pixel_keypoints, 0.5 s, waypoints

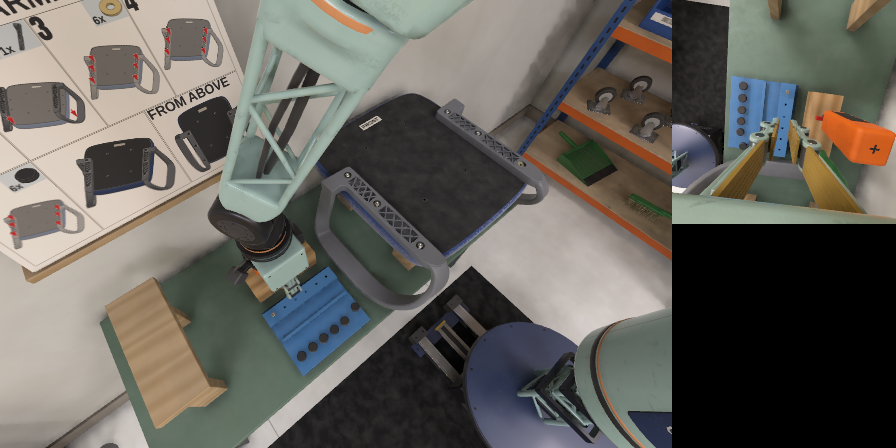R -111 141 721, 3 50 87, -62 -67 40, 20. Base. Camera 841, -1 -50 -87

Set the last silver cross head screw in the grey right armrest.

R423605563439636555430617553 B500500500
